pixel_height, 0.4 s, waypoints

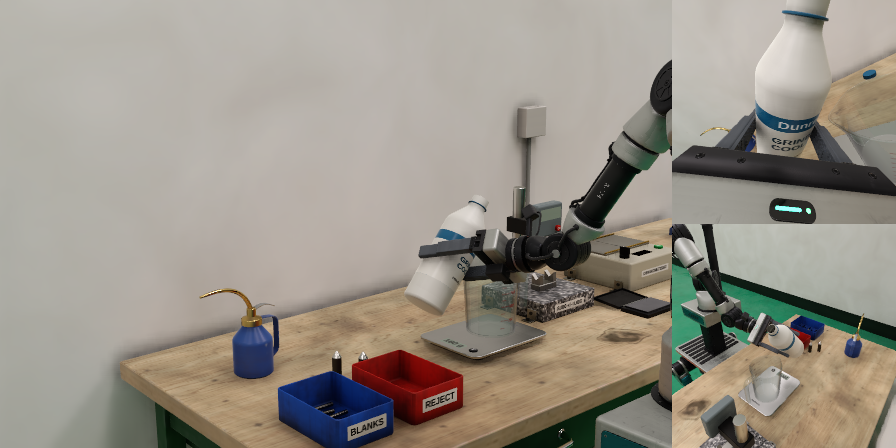R 191 503 1777, -78 24 58, 57 66 50, 84. Camera 689, 0 23 97, 100 2 0

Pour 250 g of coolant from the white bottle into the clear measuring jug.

R429263187476505526490
